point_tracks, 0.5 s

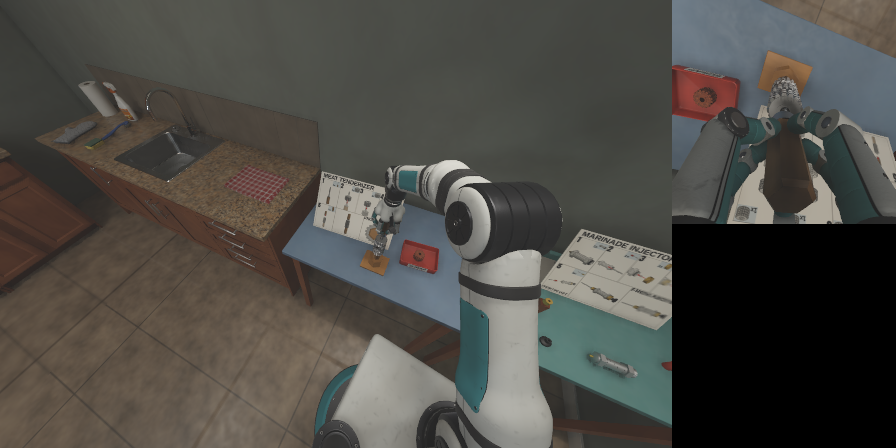R 190 16 872, 0 62 78, -50 -68 54, 24, tips 0 -18 145, 19 -7 147, 11 18 147, -11 16 146, -17 -5 145. Base. Camera 982, 0 -62 -79
0: (389.9, 206.3, 0.778)
1: (387.4, 231.1, 0.861)
2: (380.5, 223.4, 0.884)
3: (0.000, -0.018, 0.145)
4: (0.019, -0.007, 0.147)
5: (0.011, 0.018, 0.147)
6: (-0.011, 0.016, 0.146)
7: (-0.017, -0.005, 0.145)
base: (0.000, 0.000, 0.000)

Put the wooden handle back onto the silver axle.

0: (389.7, 207.7, 0.782)
1: (387.3, 232.3, 0.864)
2: (380.4, 224.5, 0.888)
3: (0.000, 0.011, 0.124)
4: (-0.023, 0.014, 0.105)
5: (-0.011, -0.024, 0.105)
6: (0.014, -0.019, 0.108)
7: (0.020, 0.008, 0.112)
